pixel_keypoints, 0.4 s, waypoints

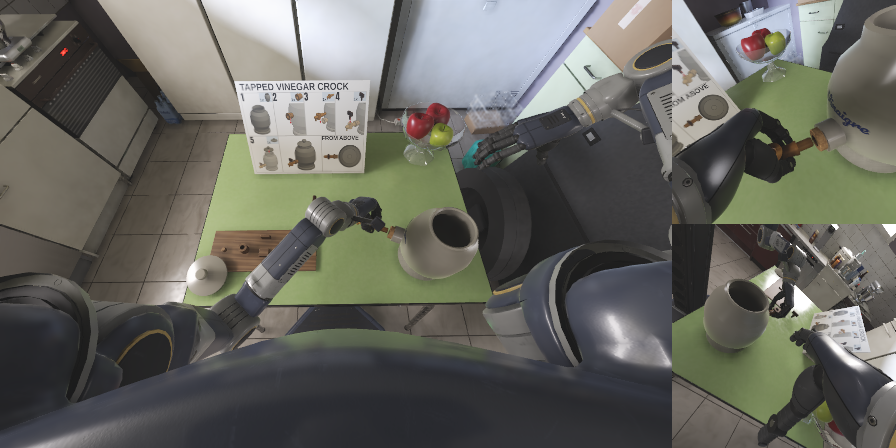R 424 -143 549, 0 44 90, -100 6 -3, 96, tips 15 -29 113, 21 123 113, 4 124 114, -12 124 111, -29 119 90. L 112 1 673, 36 52 77, -41 83 -37, 17, tips 15 -30 124, 24 -62 125, 6 -62 126, -11 -43 56, -22 -42 51. Base. Camera 692, 0 -44 -90

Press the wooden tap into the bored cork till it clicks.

R713351500t500500500i500500500m500500500r500500500l500501499 L525464496535504501537495493t501487497i499506499m499507498r500500500l500500500 B500500500
